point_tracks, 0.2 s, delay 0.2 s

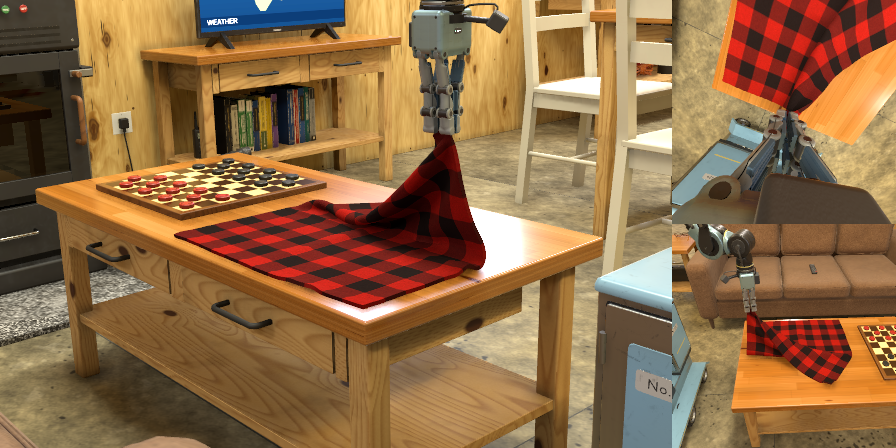R 155 -152 1313, 3 96 28, 63 -23 74, 3. Camera 903, -3 -96 -27
0: (440.9, 35.8, 1.280)
1: (436.4, 120.4, 1.304)
2: (445.0, 118.0, 1.321)

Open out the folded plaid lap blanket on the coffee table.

0: (387.1, 58.8, 1.233)
1: (384.4, 146.4, 1.255)
2: (390.7, 143.1, 1.277)
